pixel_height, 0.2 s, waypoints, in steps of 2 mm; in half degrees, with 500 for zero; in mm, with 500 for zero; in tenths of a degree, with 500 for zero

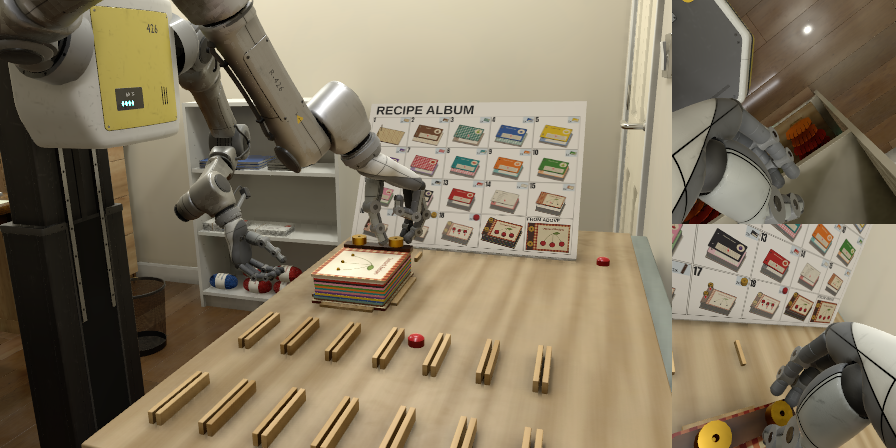R 87 274 975, 0 100 -2, 92 1 38, 27, tips 15 30 134, 26 74 136, 7 71 135, -11 46 63. L -150 446 1364, 87 34 -34, 32 -94 -12, 14, tips 16 -36 134, 25 -66 136, 6 -66 135, -11 -67 131. Base. Camera 1198, -1 25 97, 100 4 0

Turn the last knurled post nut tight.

R394234462502444501501t500499500i500500500m500501501r500499506 L278263376500500500499t500500500m500500500 B500500500
